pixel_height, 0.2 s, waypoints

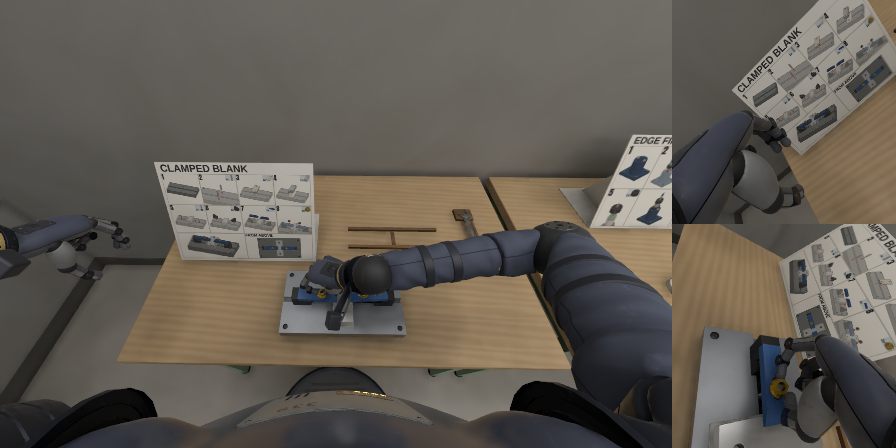R -35 599 229, -2 100 -1, -84 -2 54, 0, tips 7 36 107, 28 58 109, 7 44 72, -10 41 63, -22 41 57. L -433 408 221, 0 100 0, -16 0 -99, 49, tips 15 -15 124, 24 -78 125, 6 -79 125, -10 -40 66, -21 -39 60. Base. Camera 681, 0 80 59, 100 0 0

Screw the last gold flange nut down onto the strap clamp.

R321291081500500500499t506503498i497495498m500500500r500500500l500500500 L107257272500500500501t500500500i500500500m500500500r500500499l500500500 B500500500
